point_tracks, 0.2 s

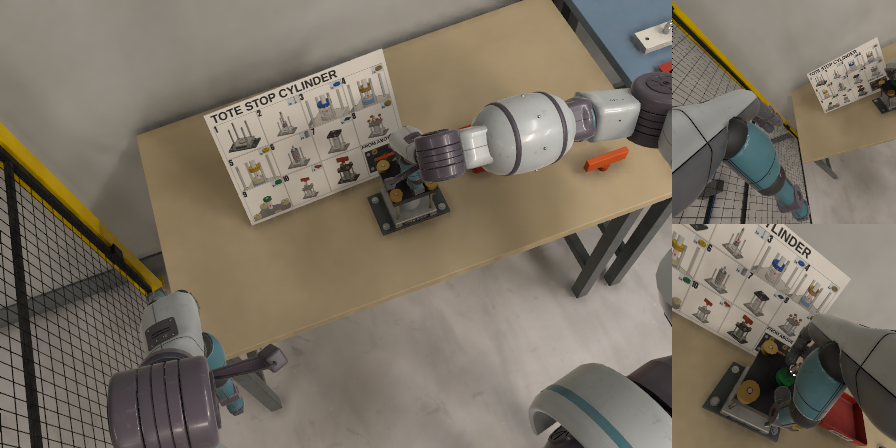R 157 -113 1390, 13 45 89, -32 -83 46, 23, tips 24 27 133, 25 88 136, 8 54 93. L -160 162 792, 12 45 89, 52 73 -44, 119, tips 21 14 152, 30 -130 154, 6 -130 154. Base. Camera 1350, -12 -45 -89
0: (405.2, 140.6, 1.284)
1: (410.4, 179.2, 1.380)
2: (403.0, 163.6, 1.400)
3: (0.024, 0.027, 0.133)
4: (0.025, 0.088, 0.136)
5: (0.008, 0.054, 0.093)
10: (173.2, 323.4, 0.685)
11: (231.8, 400.5, 0.761)
12: (183.7, 308.7, 0.822)
13: (0.021, 0.014, 0.152)
14: (0.030, -0.130, 0.154)
15: (0.006, -0.130, 0.154)
base: (0.000, 0.000, 0.000)

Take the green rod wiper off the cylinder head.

0: (405.3, 140.6, 1.284)
1: (410.3, 179.0, 1.381)
2: (403.0, 163.6, 1.400)
3: (0.024, 0.028, 0.133)
4: (0.025, 0.087, 0.136)
10: (173.3, 323.5, 0.685)
11: (231.9, 400.5, 0.761)
12: (183.7, 308.8, 0.822)
